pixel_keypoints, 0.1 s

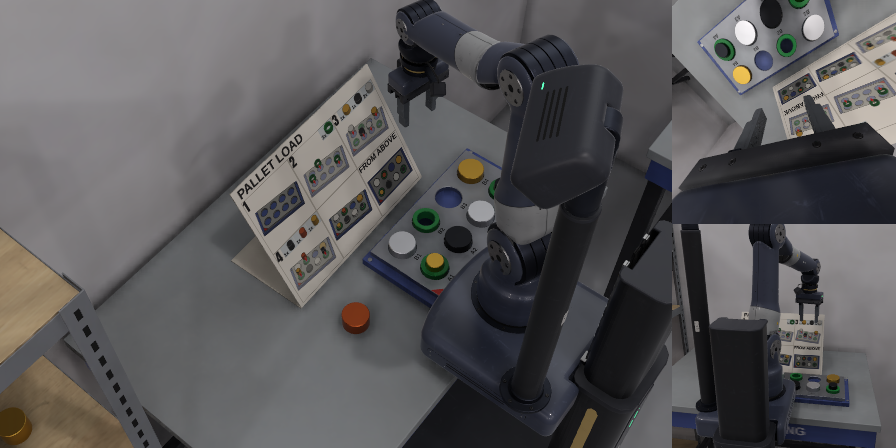R 157 -217 1778, 5 59 80, -79 51 -33, 56. Base. Camera 1616, -4 -58 -81

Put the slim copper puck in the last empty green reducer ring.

R560248493576304493545331493 B500500500
